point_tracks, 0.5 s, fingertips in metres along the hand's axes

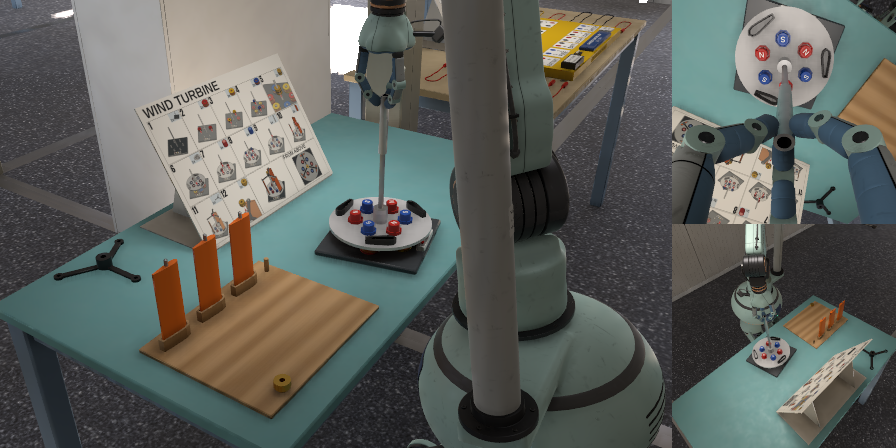R 86 -222 1216, 0 86 50, -56 42 -71, 10, tips 0 -13 146, 12 6 146, -11 6 146. Base. Camera 713, 0 -86 -50
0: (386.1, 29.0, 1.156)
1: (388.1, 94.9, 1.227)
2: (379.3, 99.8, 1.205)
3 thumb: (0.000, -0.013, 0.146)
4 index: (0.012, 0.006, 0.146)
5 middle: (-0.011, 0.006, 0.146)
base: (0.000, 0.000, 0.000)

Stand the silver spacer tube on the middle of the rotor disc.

0: (385.8, 38.5, 1.164)
1: (386.3, 104.3, 1.231)
2: (380.6, 107.6, 1.217)
3 thumb: (0.000, -0.001, 0.141)
4 index: (0.002, -0.003, 0.139)
5 middle: (0.000, -0.001, 0.140)
